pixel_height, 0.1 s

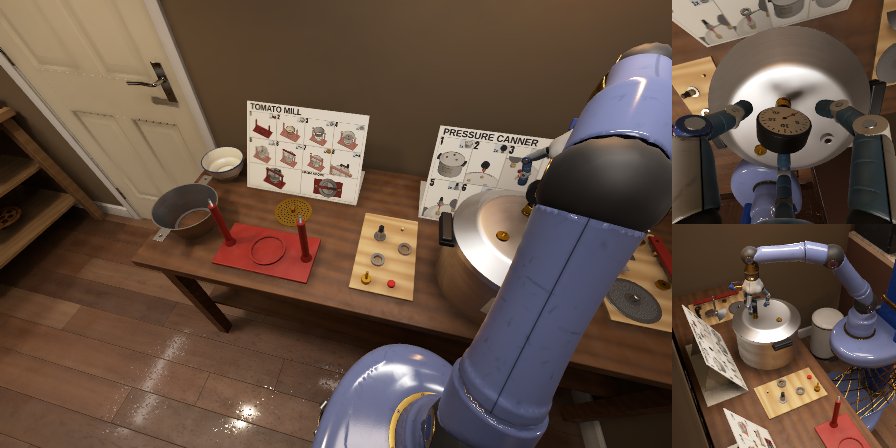R 458 432 439, 0 100 -1, 56 -1 -83, 80, tips 0 -48 147, 42 24 147, -42 24 147. Base. Camera 735, 0 78 63, 100 0 0

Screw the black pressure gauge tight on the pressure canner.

R543192303500449500501t500500500i500500500m500500500 B500500500
